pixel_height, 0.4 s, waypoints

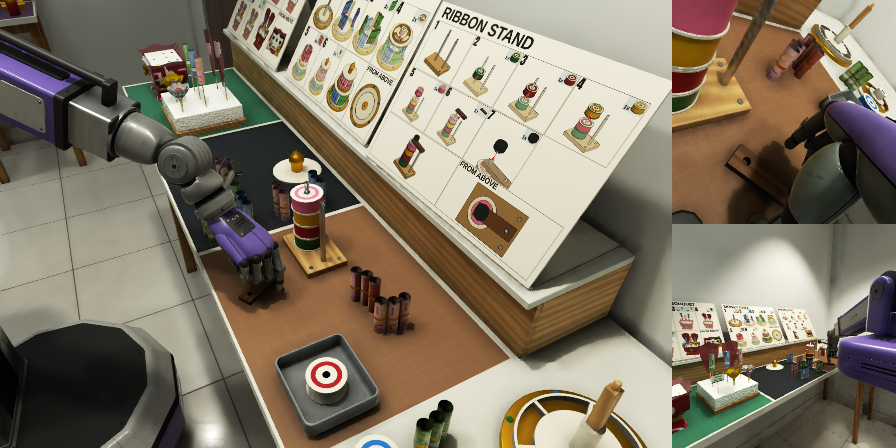R -132 589 616, 0 100 0, 84 0 -54, 46, tips 15 3 122, 15 91 121, 6 37 87, -9 32 78, -18 32 70. Base. Camera 616, 0 61 79, 100 0 0

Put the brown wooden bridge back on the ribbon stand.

R259285004500502500478t502518483i502484483m500500500r500500499l500500501 B500500500
